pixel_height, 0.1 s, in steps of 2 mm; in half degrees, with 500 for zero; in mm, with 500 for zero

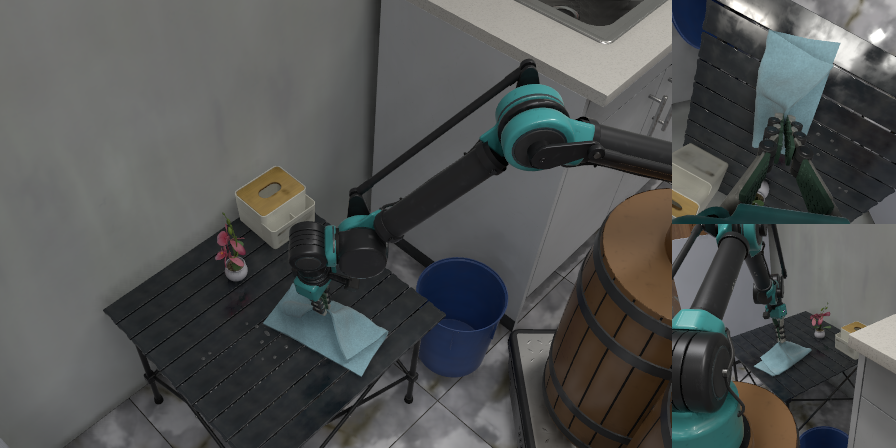R -29 1361 941, 9 98 15, -51 18 -84, 3. Camera 1897, 0 76 65, 100 0 0

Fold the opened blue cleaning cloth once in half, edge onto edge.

R322305268500500500502
